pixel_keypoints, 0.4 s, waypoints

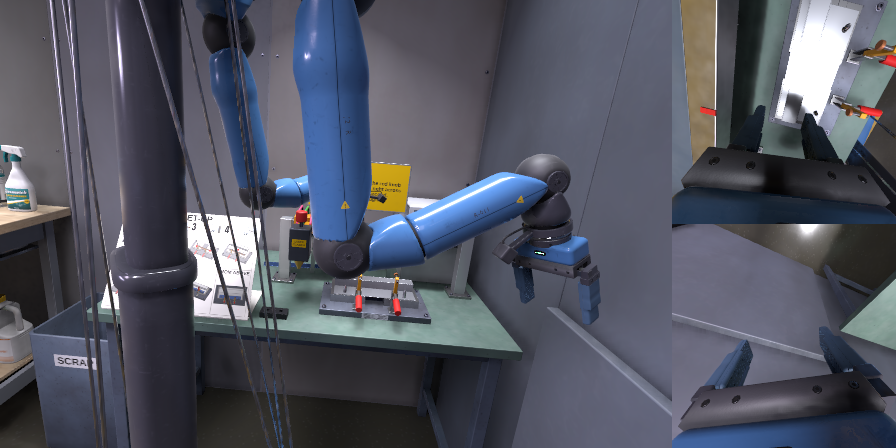R 377 136 590, 28 92 27, -46 -12 88, 94. L 67 49 1146, 4 94 34, -1 34 -94, 52. Base. Camera 528, 8 -97 -25

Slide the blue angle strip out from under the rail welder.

R710522500 L488416497494473511494460507 B500500500
